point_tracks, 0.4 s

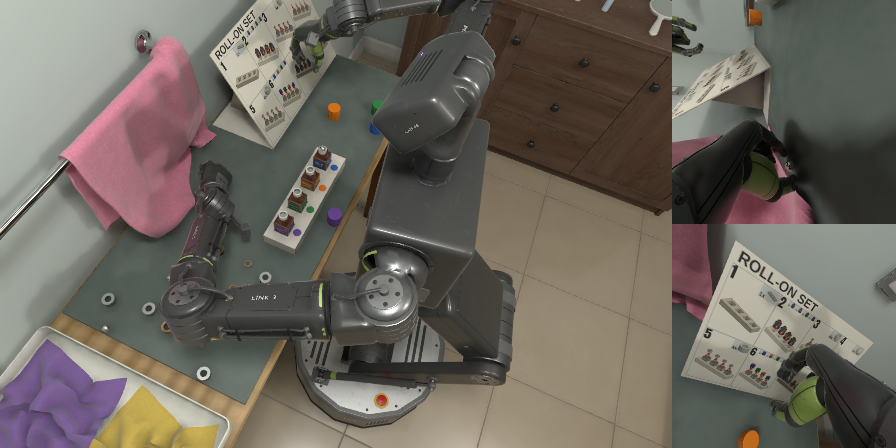R -72 -411 1209, -6 50 87, -77 -57 28, 33, tips 15 23 124, 23 71 125, 6 71 125, -10 41 66, -21 39 60. L -337 -97 1214, -68 5 73, -44 77 -46, 16, tips 15 -25 125, 15 -69 126, 7 -43 74, -10 -40 66, -21 -39 60. Base. Camera 1836, 6 -49 -87
0: (307.4, 21.2, 1.105)
1: (314.8, 66.9, 1.202)
2: (299.2, 56.9, 1.217)
3: (0.015, 0.023, 0.124)
4: (0.023, 0.071, 0.125)
5: (0.006, 0.071, 0.125)
6: (-0.010, 0.041, 0.066)
7: (-0.021, 0.039, 0.060)
10: (227.8, 179.9, 1.127)
11: (199.4, 190.4, 1.206)
12: (207.5, 180.0, 1.223)
13: (0.015, -0.025, 0.125)
14: (0.015, -0.069, 0.126)
15: (0.007, -0.043, 0.074)
16: (-0.010, -0.040, 0.066)
17: (-0.021, -0.039, 0.060)
base: (0.000, 0.000, 0.000)

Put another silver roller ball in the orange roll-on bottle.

0: (307.5, 21.2, 1.105)
1: (314.9, 66.9, 1.202)
2: (299.2, 56.9, 1.217)
4: (0.024, 0.070, 0.125)
5: (0.006, 0.071, 0.126)
6: (-0.010, 0.041, 0.065)
7: (-0.021, 0.039, 0.059)
10: (227.3, 180.3, 1.130)
11: (199.0, 190.7, 1.209)
12: (207.1, 180.3, 1.226)
13: (0.015, -0.026, 0.125)
14: (0.015, -0.067, 0.126)
16: (-0.010, -0.040, 0.065)
